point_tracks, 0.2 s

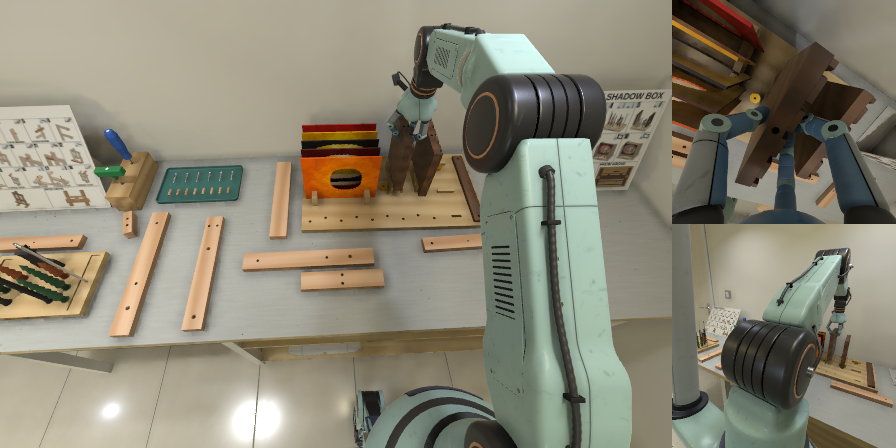R 197 -248 799, 0 39 92, 100 -3 2, 14, tips 0 -26 146, 6 7 143, -6 7 142. Base. Camera 742, 0 -55 -84
0: (417.9, 99.2, 0.688)
1: (400.2, 133.4, 0.798)
2: (412.4, 133.1, 0.799)
3: (0.000, -0.026, 0.146)
4: (0.006, 0.007, 0.143)
5: (-0.006, 0.007, 0.142)
base: (0.000, 0.000, 0.000)

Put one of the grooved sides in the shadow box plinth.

0: (419.0, 97.0, 0.683)
1: (401.4, 131.7, 0.793)
2: (412.9, 131.4, 0.794)
3: (0.000, 0.008, 0.127)
4: (-0.004, -0.017, 0.129)
5: (0.000, -0.017, 0.131)
